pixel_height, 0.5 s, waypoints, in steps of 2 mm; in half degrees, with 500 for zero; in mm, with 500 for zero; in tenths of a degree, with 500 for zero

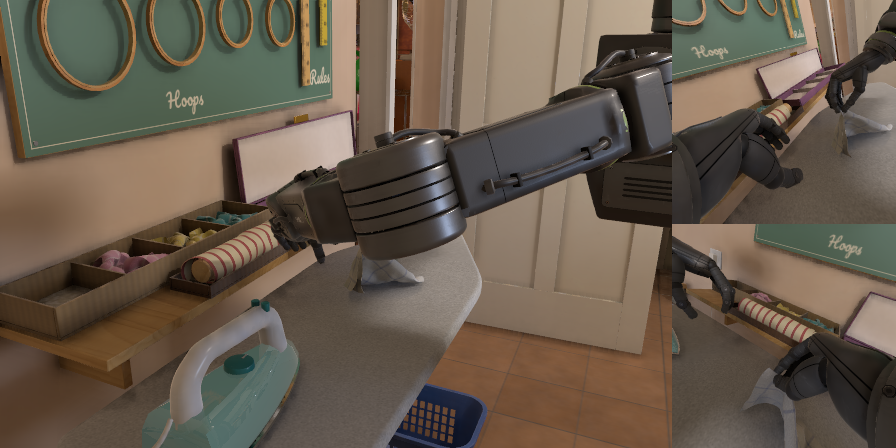R 54 352 1042, -28 89 -37, -95 -19 26, 0, tips 15 38 102, 18 50 106, 3 49 105, -10 44 102, -24 45 92. L -39 329 901, 25 87 43, 45 29 -84, 36, tips 13 -15 105, 18 -63 105, 3 -64 105, -11 -64 102, -23 -66 92. Base. Camera 1366, 0 30 95, 100 0 0

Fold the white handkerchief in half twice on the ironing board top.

R366209527482502506500t500513494i498489495m501496498r500500500l500500500 L316247516512486473501t500500500i500500500m500499500r500500500l500500500
